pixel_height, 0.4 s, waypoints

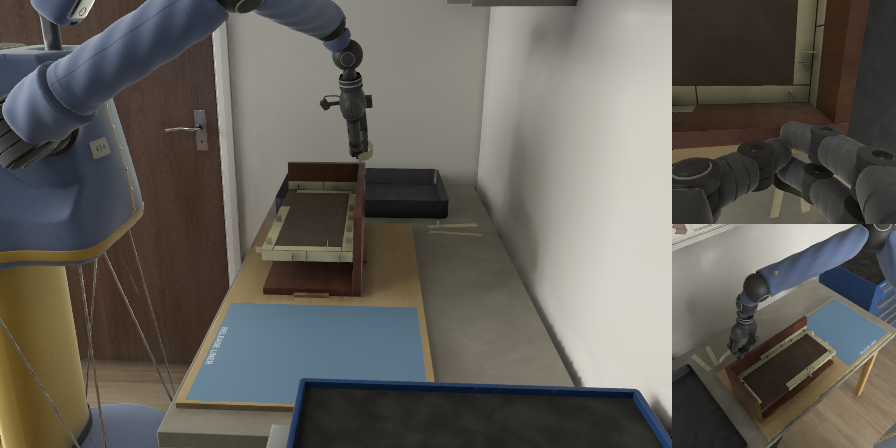R 59 393 1657, 12 97 21, 8 -22 97, 0, tips 0 -6 176, 15 6 177, -15 5 178. Base. Camera 649, 0 34 94, 100 0 0

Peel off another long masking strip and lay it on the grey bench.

R395153246517530508500t500506497i500497499m500492496 B500500500
